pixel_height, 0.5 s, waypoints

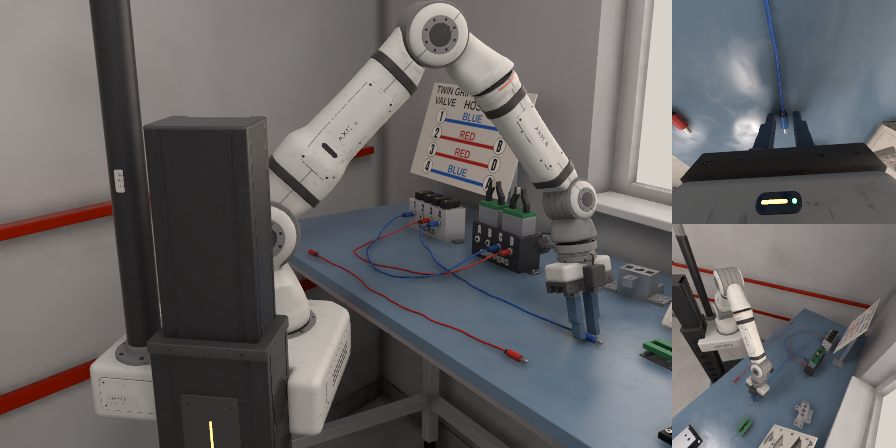R 417 521 1117, 12 97 -22, 87 0 49, 24. Base. Camera 539, -1 28 96, 100 2 0

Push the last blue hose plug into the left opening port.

R585328018500500500476 B500500500
